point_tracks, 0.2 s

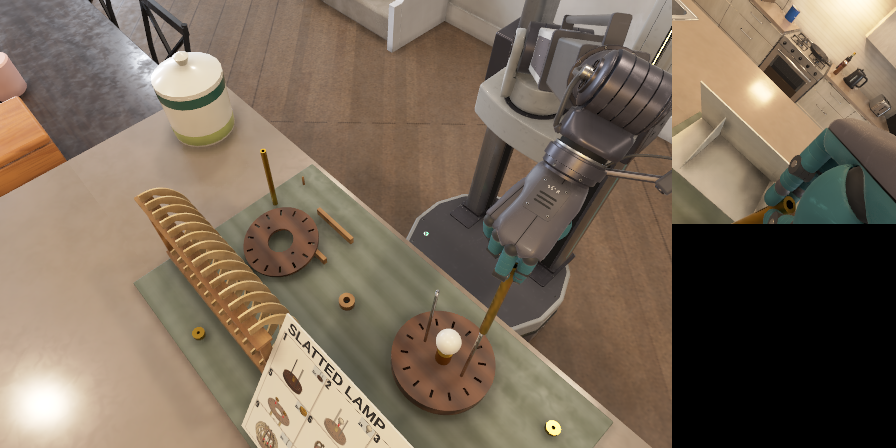R 220 58 610, -2 59 81, -70 57 -43, 2, tips 14 37 122, 23 51 120, 7 57 123, -7 28 64, -17 31 57. Base. Camera 1889, -5 -58 -81
0: (550.4, 210.7, 0.512)
1: (519.4, 264.5, 0.614)
2: (509.5, 275.5, 0.605)
3: (0.014, 0.037, 0.122)
4: (0.023, 0.051, 0.120)
5: (0.007, 0.057, 0.123)
6: (-0.007, 0.028, 0.064)
7: (-0.017, 0.031, 0.057)
base: (0.000, 0.000, 0.000)

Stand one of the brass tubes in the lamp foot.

0: (549.5, 212.7, 0.516)
1: (518.3, 266.4, 0.618)
2: (509.4, 276.3, 0.609)
3: (0.013, 0.050, 0.116)
4: (0.023, 0.050, 0.121)
5: (0.005, 0.044, 0.116)
6: (-0.008, 0.029, 0.063)
7: (-0.017, 0.031, 0.058)
